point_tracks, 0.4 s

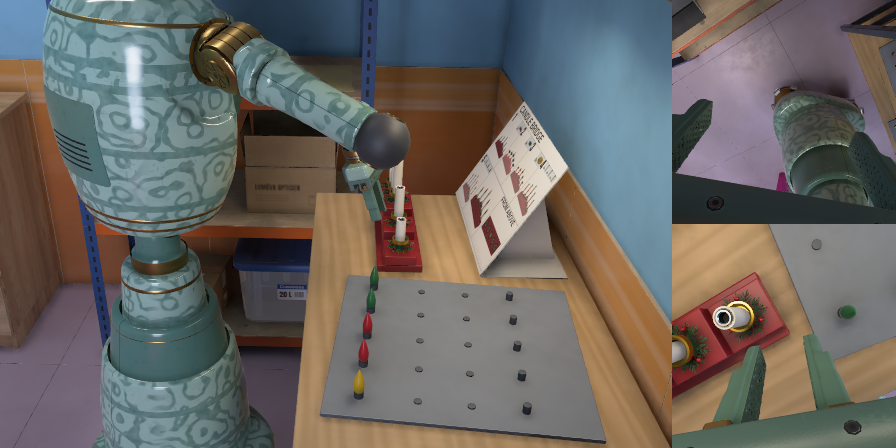R 89 -28 1556, 29 89 35, -30 44 -85, 32. L -306 -321 1968, -2 89 46, 72 33 -60, 110. Base. Camera 849, 1 -88 -47
0: (361.2, 157.4, 1.513)
1: (380.1, 204.6, 1.578)
2: (373.8, 214.9, 1.534)
10: (217.9, 58.7, 1.913)
11: (236.2, 108.8, 1.929)
12: (205.5, 97.5, 2.008)
base: (0.000, 0.000, 0.000)

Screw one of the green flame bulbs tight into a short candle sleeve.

0: (375.0, 185.8, 1.457)
1: (377.6, 233.4, 1.534)
2: (373.3, 245.2, 1.489)
10: (217.9, 58.7, 1.913)
11: (236.2, 108.8, 1.930)
12: (205.5, 97.6, 2.008)
